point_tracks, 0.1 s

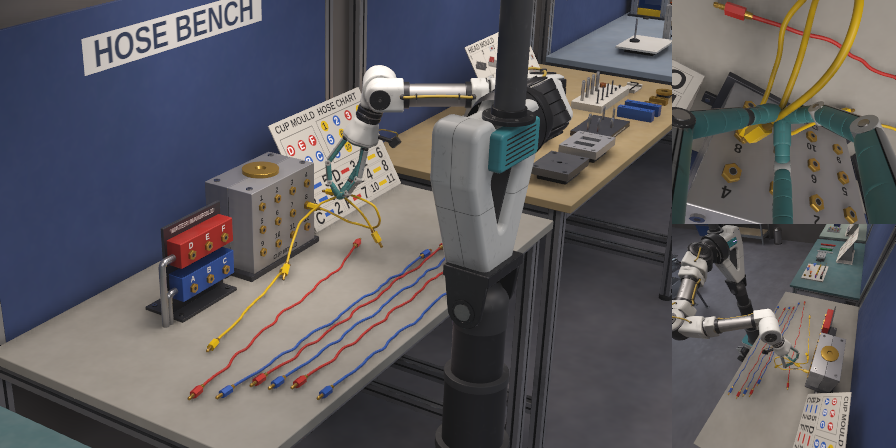R 8 -71 2618, -32 85 43, -50 24 -83, 0, tips 0 -9 197, 2 1 200, -3 0 195. Base. Camera 1159, 0 -92 -40
0: (354.7, 149.5, 2.566)
1: (340.5, 192.4, 2.626)
2: (336.4, 194.2, 2.610)
3: (0.000, -0.009, 0.197)
4: (0.002, 0.001, 0.200)
5: (-0.003, 0.000, 0.195)
base: (0.000, 0.000, 0.000)

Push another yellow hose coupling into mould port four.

0: (357.1, 163.4, 2.566)
1: (347.9, 203.5, 2.654)
2: (335.8, 214.3, 2.565)
3: (0.000, 0.030, 0.176)
4: (-0.051, -0.029, 0.157)
5: (0.041, -0.024, 0.164)
